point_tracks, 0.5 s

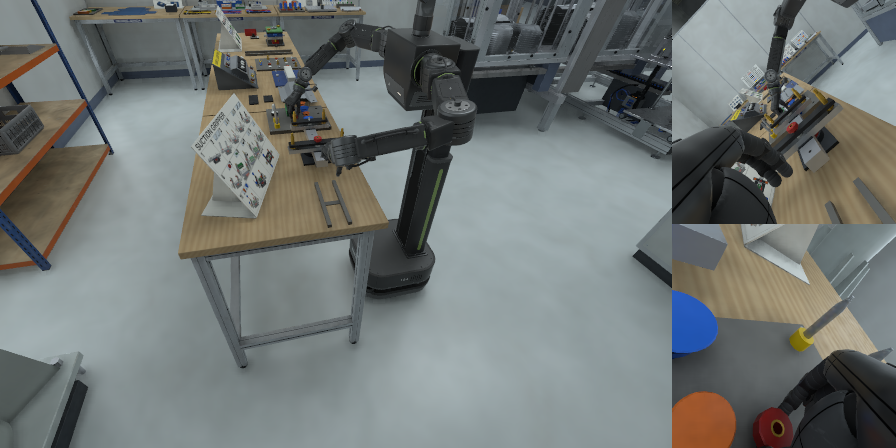R -213 -555 1612, -2 74 67, -67 49 -56, 15, tips 13 20 105, 12 58 105, 5 37 54, -8 34 49, -18 33 45. L -1 -185 981, -9 47 88, 22 87 -44, 52, tips 13 -7 105, 20 -71 106, 6 -72 105, -9 -34 55, -18 -33 50. Base. Camera 1595, 2 -74 -67
0: (291.8, 91.1, 1.531)
1: (296.0, 114.0, 1.622)
2: (290.9, 116.0, 1.602)
3: (0.013, 0.020, 0.105)
4: (0.012, 0.058, 0.105)
5: (0.005, 0.037, 0.054)
6: (-0.008, 0.034, 0.049)
7: (-0.018, 0.033, 0.045)
10: (338.9, 136.5, 0.876)
11: (337.4, 173.1, 0.965)
12: (332.3, 154.9, 0.997)
13: (0.013, -0.007, 0.105)
14: (0.020, -0.071, 0.106)
15: (0.006, -0.072, 0.105)
16: (-0.009, -0.034, 0.055)
17: (-0.018, -0.033, 0.050)
base: (0.000, 0.000, 0.000)

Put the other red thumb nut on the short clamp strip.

0: (291.6, 80.1, 1.490)
1: (294.8, 104.6, 1.577)
2: (291.8, 105.8, 1.565)
3: (0.014, 0.030, 0.102)
4: (0.015, 0.048, 0.103)
5: (0.005, 0.038, 0.053)
6: (-0.008, 0.035, 0.047)
7: (-0.018, 0.034, 0.043)
10: (338.9, 136.5, 0.876)
11: (337.4, 173.0, 0.965)
12: (332.3, 154.9, 0.997)
14: (0.020, -0.072, 0.106)
16: (-0.009, -0.034, 0.056)
17: (-0.017, -0.033, 0.050)
